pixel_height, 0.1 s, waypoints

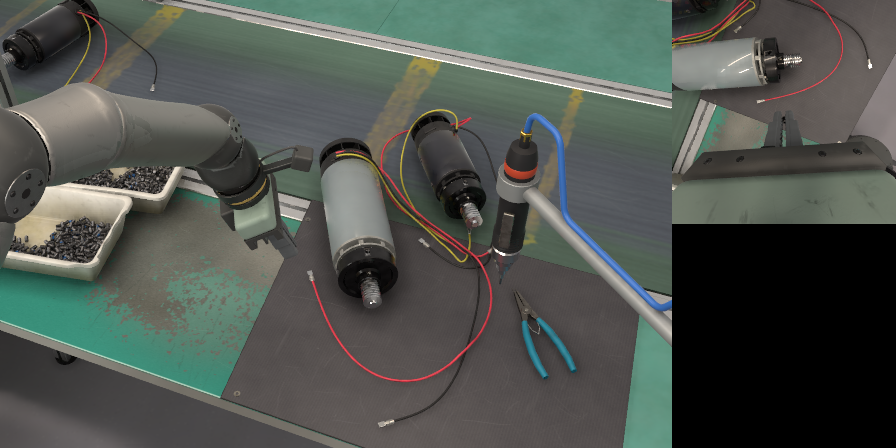R -83 827 804, 36 93 9, 14 4 -99, 4. Base. Camera 975, -1 70 71, 100 2 0

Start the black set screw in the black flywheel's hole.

R323239146504537527496
